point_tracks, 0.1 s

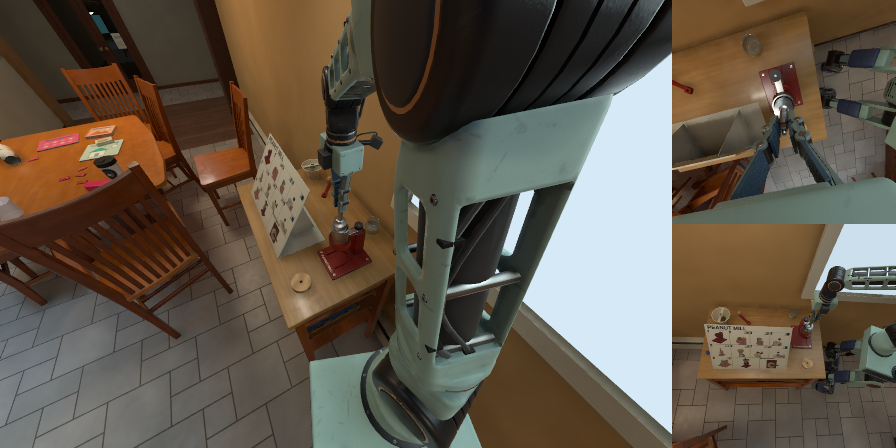R 12 -59 611, 0 67 74, 47 65 -59, 14. Base. Head -8 48. Camera 699, 0 -67 -74
0: (339.9, 163.3, 0.523)
1: (336.3, 197.9, 0.622)
2: (342.3, 205.3, 0.601)
base: (0.000, 0.000, 0.000)
head: (-0.134, 0.835)

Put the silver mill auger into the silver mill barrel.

0: (340.1, 165.3, 0.526)
1: (337.1, 200.1, 0.623)
2: (341.8, 205.9, 0.607)
